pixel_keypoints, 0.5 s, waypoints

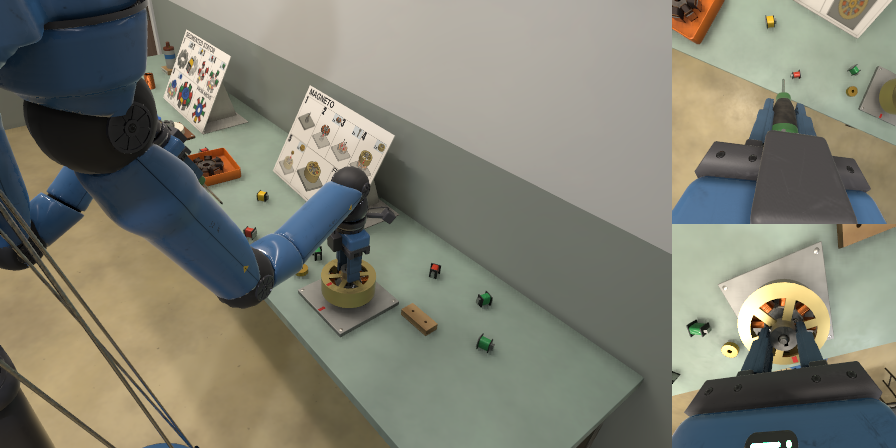R 28 104 1126, 0 81 59, 47 52 -72, 35. L -340 -123 1178, 33 46 82, 76 38 -52, 30. Base. Camera 836, 1 -81 -59

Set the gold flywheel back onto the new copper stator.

R512508504510568493513576515 L324375499358423506352418493 B500500500
